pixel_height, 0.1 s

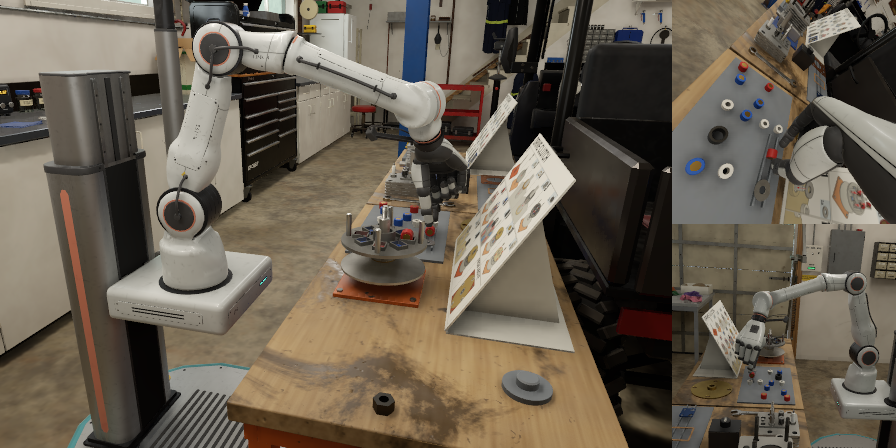R 232 365 1107, 8 99 -12, 45 7 89, 11, tips 21 43 177, 22 90 178, 9 61 106, -14 57 94, -30 55 84. Base. Camera 419, 0 33 94, 100 -1 0

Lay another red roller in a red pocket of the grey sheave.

R431216051510487506501t500500500i500499500m500500500r500500500l500500500 B500500500
